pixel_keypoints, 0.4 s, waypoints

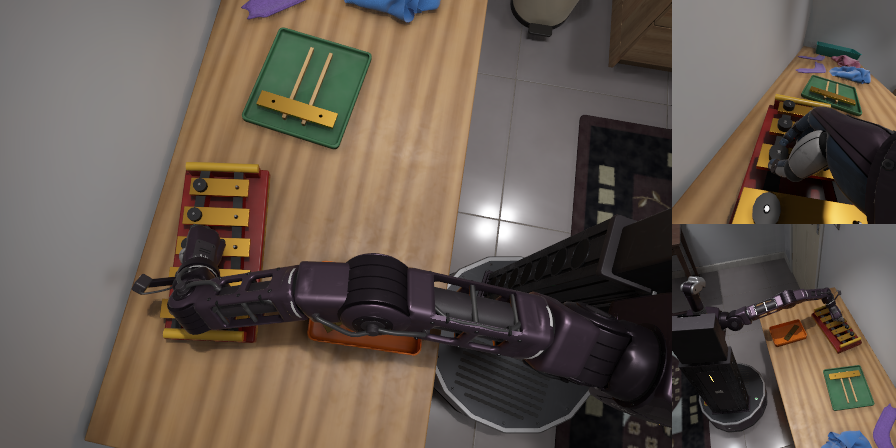R -268 38 828, -47 8 88, 28 -93 23, 11, tips 13 24 104, 13 56 105, 6 37 53, -9 35 47, -18 35 43. Base. Camera 892, -1 -25 -97

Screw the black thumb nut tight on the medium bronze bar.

R367513502352537501354521498t501501500i500499500m500500500r500500500l501499501 B500500499
